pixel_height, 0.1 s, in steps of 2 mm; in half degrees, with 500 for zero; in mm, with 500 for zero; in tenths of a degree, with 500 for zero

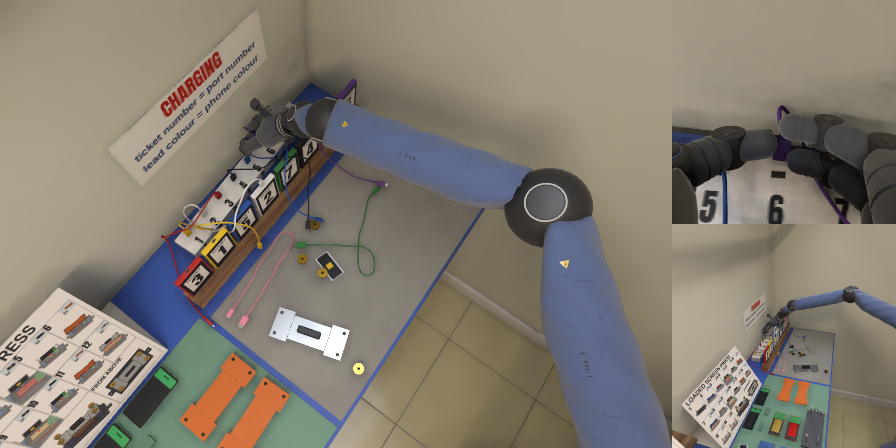R -209 991 630, -57 74 34, 53 2 85, 4, tips 0 -17 160, 15 5 161, -15 13 162. Base. Camera 1880, 1 94 35, 100 -1 0

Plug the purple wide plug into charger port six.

R252132445500500500496t500505497i500497498m500495497 B500500500
